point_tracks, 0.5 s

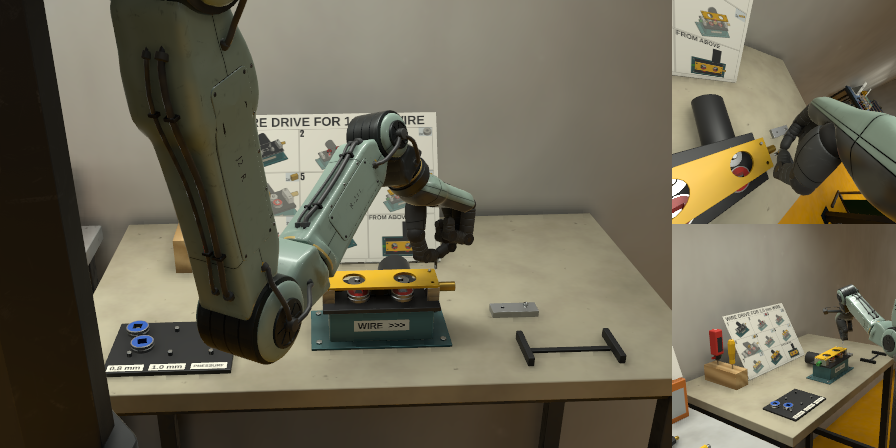R 168 58 1223, 11 94 32, 79 -27 55, 0, tips 22 43 129, 25 64 132, 8 53 78, -13 51 69. Base. Camera 699, -1 -91 -42
0: (434.1, 187.6, 1.185)
1: (434.5, 260.7, 1.217)
2: (443.3, 257.0, 1.228)
3: (0.022, 0.043, 0.129)
4: (0.025, 0.064, 0.132)
5: (0.008, 0.053, 0.078)
6: (-0.013, 0.051, 0.069)
base: (0.000, 0.000, 0.000)

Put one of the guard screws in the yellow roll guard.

0: (429.5, 195.9, 1.188)
1: (429.6, 268.8, 1.219)
2: (438.4, 265.2, 1.230)
3: (0.023, 0.048, 0.127)
4: (0.026, 0.059, 0.129)
5: (0.008, 0.053, 0.079)
6: (-0.013, 0.050, 0.070)
